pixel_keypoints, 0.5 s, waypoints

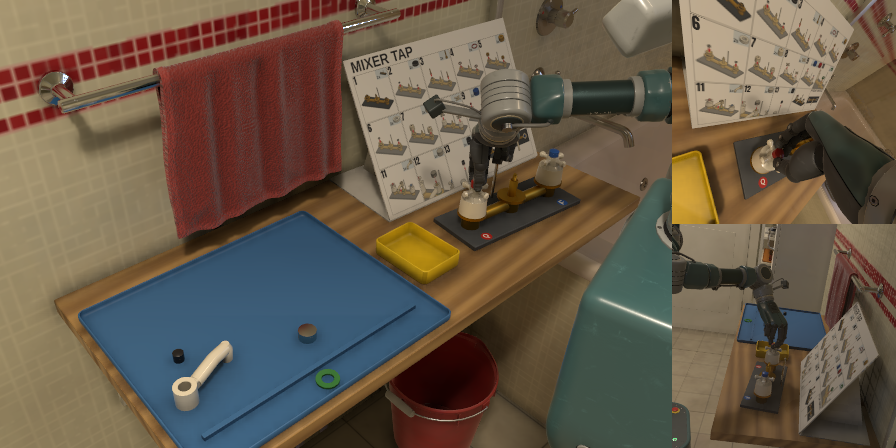R 246 -77 1142, -1 82 57, 19 -56 80, 8, tips 15 33 125, 24 59 126, 6 55 126, -10 43 56, -22 42 51. Base. Camera 698, 1 -82 -57

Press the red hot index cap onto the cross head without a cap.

R651336499641435502641426496t502509498i499493497m500497498r500500500l500500500 B500500500
